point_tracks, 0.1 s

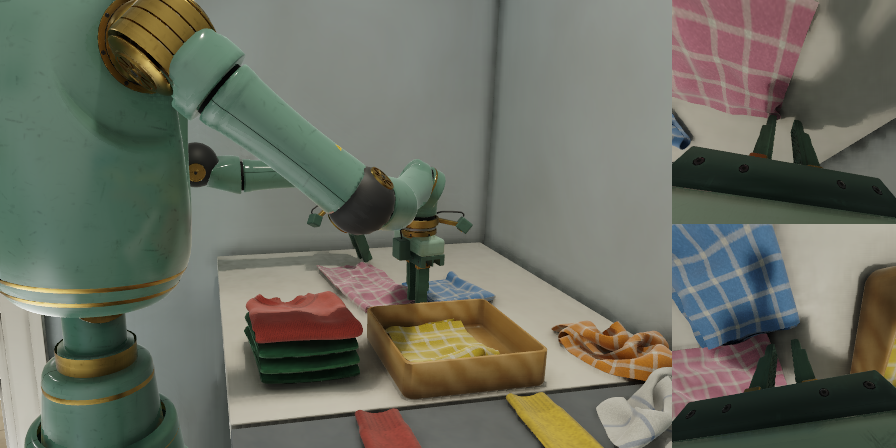R 150 133 1126, 1 97 25, 34 23 -91, 21. L 64 69 1392, 34 88 34, -34 -22 91, 22. Base. Camera 1222, 1 -97 -24
0: (417.6, 232.4, 1.097)
1: (411.0, 291.4, 1.145)
2: (421.3, 298.8, 1.107)
10: (345.2, 206.8, 1.351)
11: (359.4, 250.8, 1.411)
12: (366.5, 255.7, 1.373)
base: (0.000, 0.000, 0.000)

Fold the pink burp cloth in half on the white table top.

0: (418.6, 231.6, 1.092)
1: (411.9, 290.9, 1.141)
2: (422.3, 298.4, 1.103)
10: (344.5, 205.6, 1.355)
11: (358.7, 249.5, 1.415)
12: (365.7, 254.4, 1.377)
